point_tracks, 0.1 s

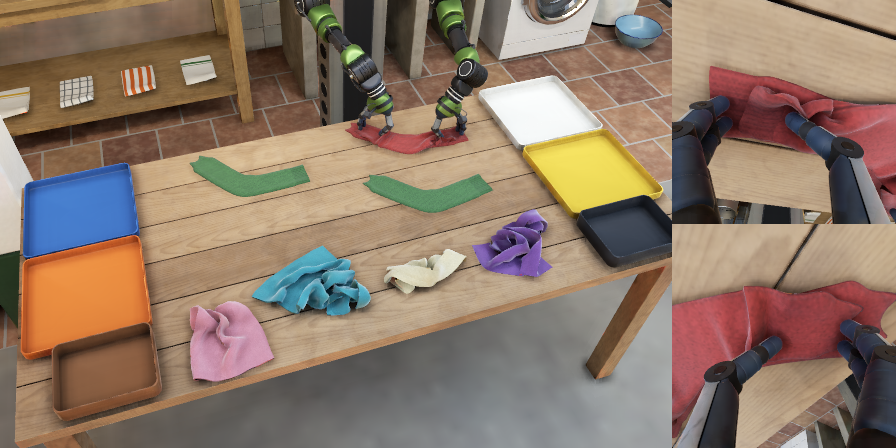R 145 -317 2133, 0 67 74, -85 -38 35, 57, tips 0 -10 145, 12 64 147, -12 63 147. L 366 -302 2117, 0 67 74, -90 32 -29, 57, tips 0 10 145, 12 -64 146, -12 -63 147. Base. Camera 1393, 0 -67 -74
0: (379.3, 101.2, 2.045)
1: (387.4, 133.7, 2.120)
2: (367.6, 126.2, 2.147)
3: (0.000, -0.010, 0.145)
4: (0.012, 0.064, 0.147)
5: (-0.012, 0.063, 0.147)
10: (448.0, 105.0, 2.028)
11: (433.6, 136.9, 2.106)
12: (452.9, 130.5, 2.128)
13: (0.000, 0.010, 0.145)
14: (0.012, -0.064, 0.146)
15: (-0.012, -0.063, 0.147)
base: (0.000, 0.000, 0.000)

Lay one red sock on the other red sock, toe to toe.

0: (379.4, 100.6, 2.043)
1: (387.5, 133.1, 2.118)
2: (367.6, 125.6, 2.145)
5: (-0.012, 0.064, 0.147)
10: (448.0, 104.6, 2.027)
11: (433.6, 136.7, 2.105)
12: (453.0, 130.2, 2.128)
13: (0.000, 0.011, 0.146)
15: (-0.012, -0.064, 0.146)
